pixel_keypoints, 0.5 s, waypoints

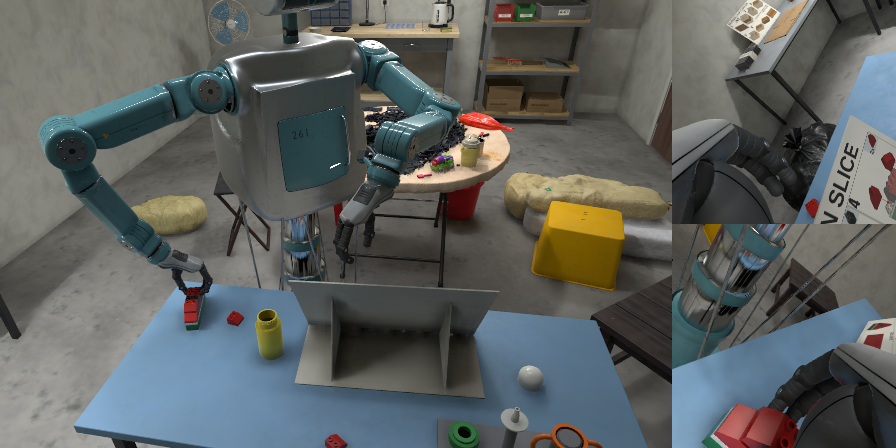R -385 178 1270, 3 86 51, 99 -8 8, 26, tips 15 26 124, 24 67 125, 6 67 125. L 42 49 928, 3 85 52, 66 -41 63, 48, tips 15 -15 124, 24 -78 126, 6 -78 125. Base. Camera 859, -3 -86 -52

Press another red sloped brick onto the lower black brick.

R351547505353601505365600504t501520494i499490497m500491497 L519456500531523502508548498i500500500m500501500 B500500500
